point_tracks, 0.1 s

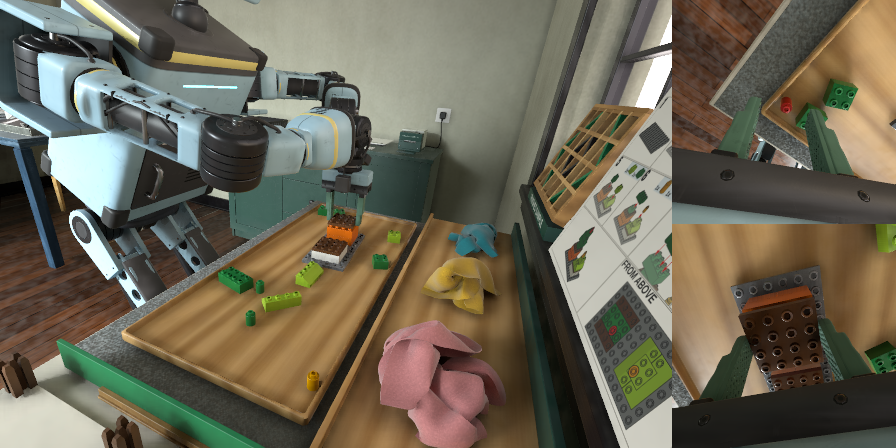R 20 -16 819, -7 92 39, 95 18 -27, 63. L 3 -129 1019, -7 92 39, 8 40 -92, 44. Base. Camera 373, 7 -92 -39
0: (347.1, 168.7, 0.772)
1: (327.4, 213.6, 0.830)
2: (359.5, 219.5, 0.808)
10: (338.9, 141.5, 0.972)
11: (336.8, 184.1, 0.990)
12: (335.2, 178.3, 1.048)
base: (0.000, 0.000, 0.000)

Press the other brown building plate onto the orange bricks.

0: (347.1, 169.1, 0.772)
1: (329.3, 214.3, 0.829)
2: (357.5, 219.5, 0.809)
